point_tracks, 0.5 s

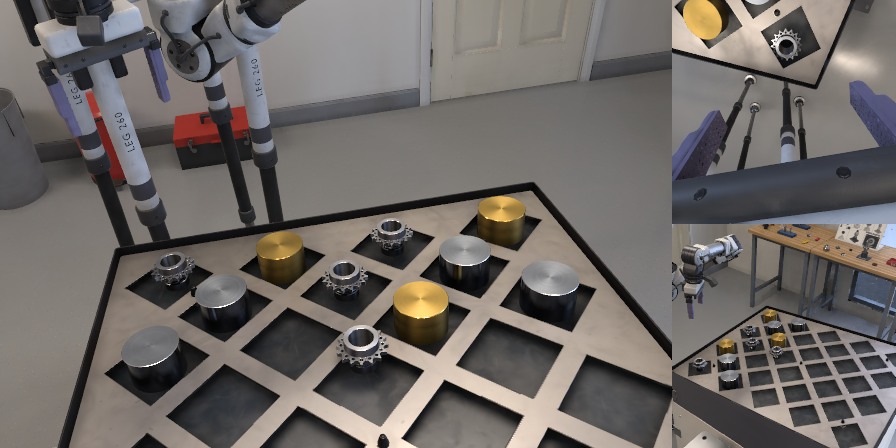R -278 -149 769, 8 75 65, -80 44 -41, 110. Base. Camera 676, -8 -75 -65
0: (85.5, 15.1, 0.691)
1: (164.7, 89.1, 0.796)
2: (68.6, 125.7, 0.742)
base: (0.000, 0.000, 0.000)

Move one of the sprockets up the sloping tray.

0: (84.8, 15.0, 0.691)
1: (164.1, 89.1, 0.796)
2: (67.9, 125.6, 0.742)
base: (0.023, 0.050, -0.059)
